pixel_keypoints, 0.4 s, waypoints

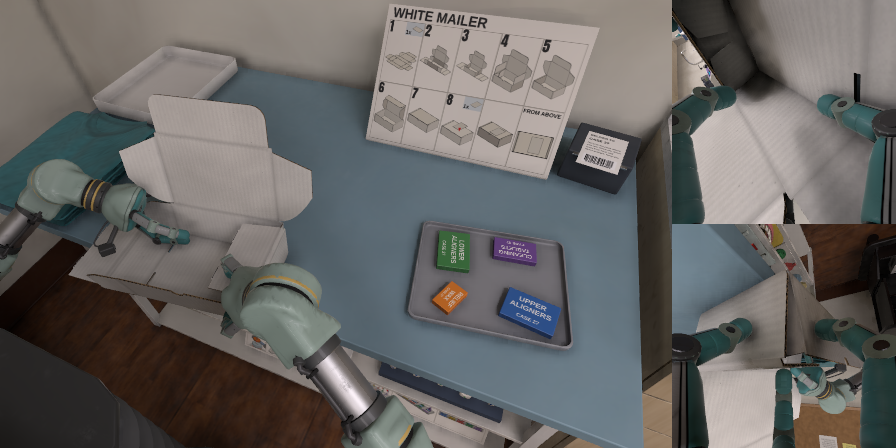R -152 112 683, -39 9 92, -92 0 -39, 62, tips 0 -41 147, 34 20 147, -31 18 146. L -291 3 815, 91 33 24, -41 65 64, 86, tips 0 42 145, 48 -28 146, -48 -28 147. Base. Camera 1511, -6 -65 -76

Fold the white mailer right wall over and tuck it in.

R403563525427601498388607529t500509499i491494498m507496498 L292481519348544528361475506t500551492i501499500m500500500 B500500500
